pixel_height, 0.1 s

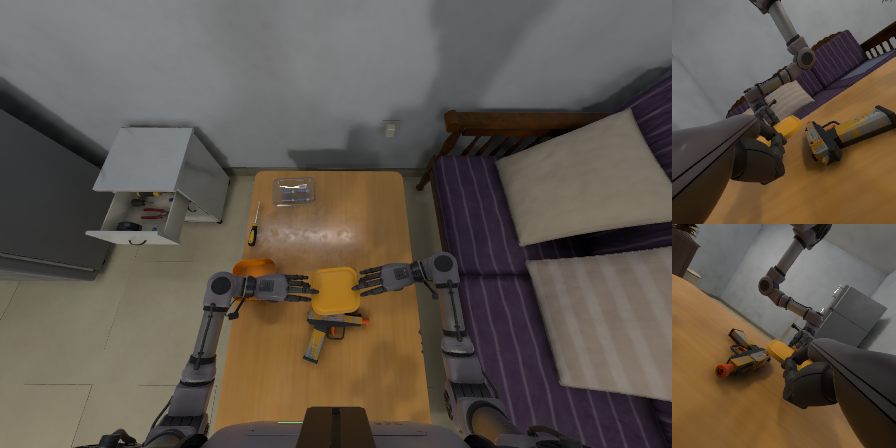R 135 774 68, -45 88 -14, -87 -47 -14, 23, tips 28 80 94, 25 101 126, 5 135 117, -16 101 122, -40 102 103. L -137 774 44, 47 88 -6, -88 47 -2, 23, tips 28 -80 94, 25 -101 126, 5 -134 117, -16 -100 123, -40 -102 103. Base. Head 0 69. Camera 989, 0 93 36, 100 0 0

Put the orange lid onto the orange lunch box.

R374288216500500500498t500503496i504504499m500499500r495511497 L294296216500501500498t501497496i504499500m500500500r495486496 B500501500 E500500
